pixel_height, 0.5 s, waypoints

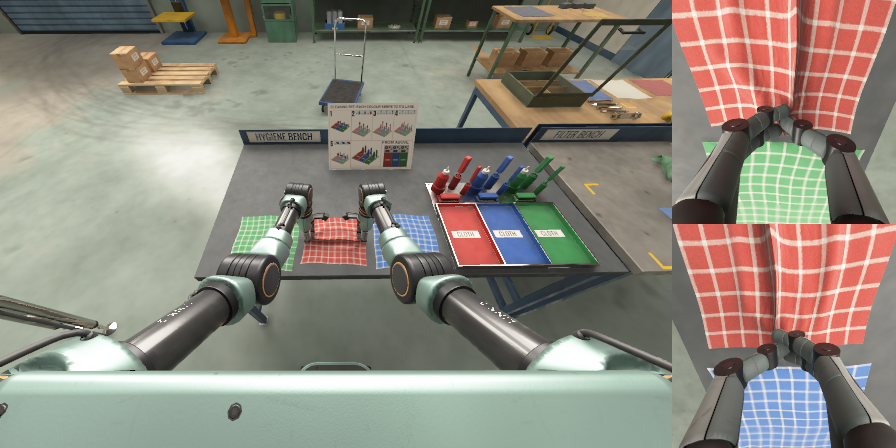R 100 735 472, -4 100 -1, 0 1 100, 0, tips 0 -2 140, 12 -5 144, -12 6 142. L -103 736 472, 4 100 0, 0 0 -100, 0, tips 0 5 142, 12 -1 146, -12 -9 143. Base. Head 0 54. Camera 772, 0 81 59, 100 0 0

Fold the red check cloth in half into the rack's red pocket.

R361235040501500499500t500507496i500493494m500498499 L309235039499500500500t500486493i500517491m500506498 B500501500 E497500
